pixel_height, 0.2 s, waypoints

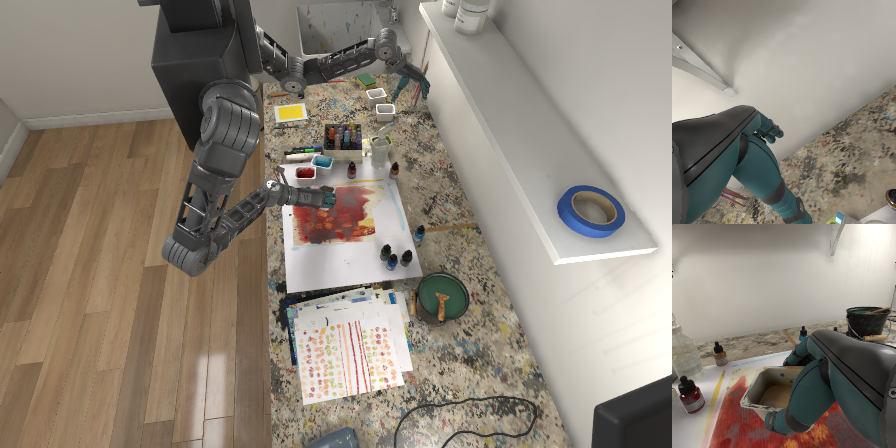R -40 1011 806, 41 73 54, 89 -22 -39, 50, tips 15 11 124, 20 77 125, 4 76 125, -13 75 121. L 269 825 1120, 1 100 -1, -99 1 -11, 96, tips 15 12 123, 21 -106 124, 4 -106 125, -13 -107 122. Base. Camera 1125, 0 83 56, 100 0 0

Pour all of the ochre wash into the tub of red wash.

R320186115496482500485t500520497i501488498m500493498r500497499 L408096300 B500500500
